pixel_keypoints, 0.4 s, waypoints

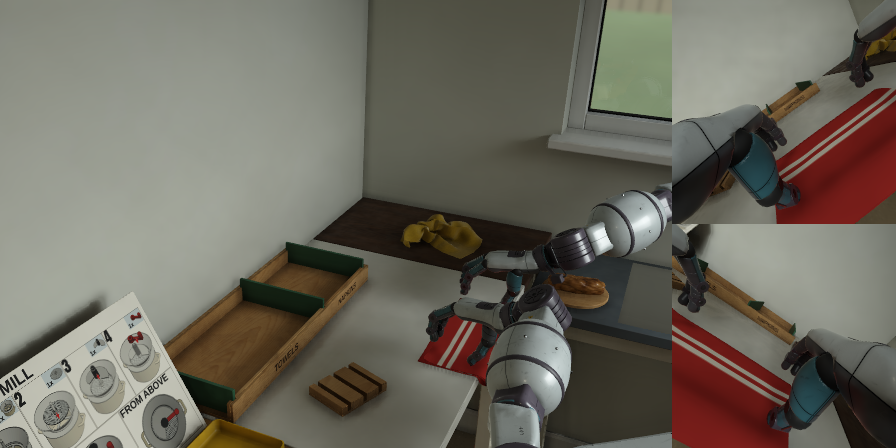R 366 181 1875, -36 78 51, -85 -50 18, 72, tips 22 12 154, 30 105 154, 6 105 155. L 267 268 1677, -32 76 57, 76 57 -32, 73, tips 21 -12 153, 30 -105 155, 6 -105 155. Base. Camera 1803, 1 -91 -41

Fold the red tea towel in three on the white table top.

R669554499663624499629593500t499498500i500500500m500500500 L642623500637699500601659501t500501500i500499500m500499500 B500500500
